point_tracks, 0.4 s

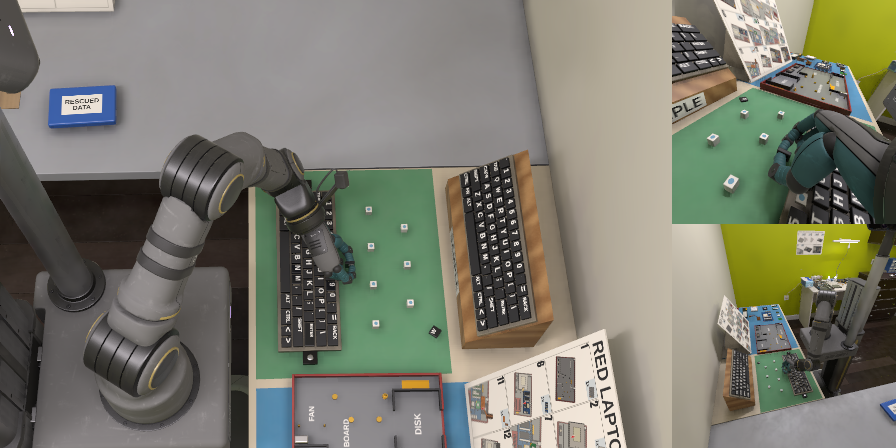R 28 75 1542, 55 34 76, 4 90 -43, 0, tips 15 30 90, 16 43 92, 6 37 53. Base. Camera 1443, 4 -43 -90
0: (311.6, 244.3, 1.450)
1: (351.5, 262.1, 1.546)
2: (352.2, 273.1, 1.538)
3: (0.015, 0.030, 0.090)
4: (0.016, 0.043, 0.092)
5: (0.006, 0.037, 0.053)
base: (0.000, 0.000, 0.000)

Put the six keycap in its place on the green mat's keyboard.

0: (319.2, 251.0, 1.466)
1: (358.4, 268.3, 1.562)
2: (358.9, 279.2, 1.554)
3: (0.016, 0.034, 0.088)
4: (0.017, 0.038, 0.089)
5: (0.006, 0.037, 0.054)
